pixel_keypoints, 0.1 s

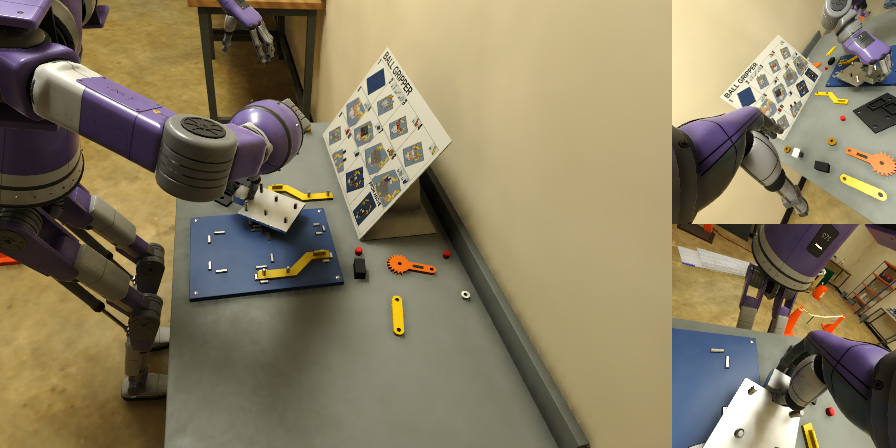R -208 -73 997, -7 73 68, -92 -30 23, 24, tips 15 28 124, 24 67 126, 6 67 125, -10 43 56. L -233 -437 1144, -10 71 70, -92 -34 21, 96, tips 15 12 123, 21 -106 124, 4 -106 125, -13 -107 122. Base. Camera 1575, 10 -71 -70

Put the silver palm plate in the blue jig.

R387401461400471467387469459t505533486i498483495m499488496r500500500 L406172501 B500500500
